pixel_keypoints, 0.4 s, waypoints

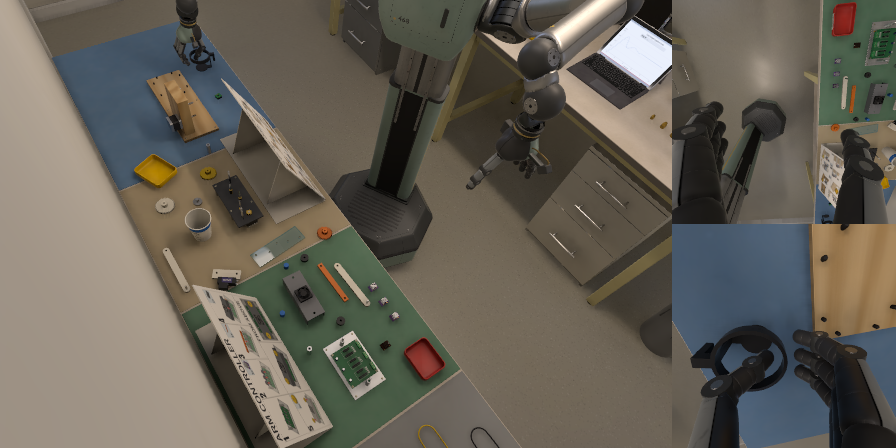R -571 -656 1824, -19 55 81, -85 32 -42, 22, tips 0 -21 145, 23 19 147, 0 19 147, -23 18 146. L 385 -116 1098, -8 53 84, -91 30 -28, 126, tips 0 76 145, 23 -74 147, 0 -74 147, -23 -74 147. Base. Camera 2160, 8 -53 -84

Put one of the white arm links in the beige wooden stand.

R351199485357239485350242487t500499500i500499500m500500500r500500500 L681374500 B500500500
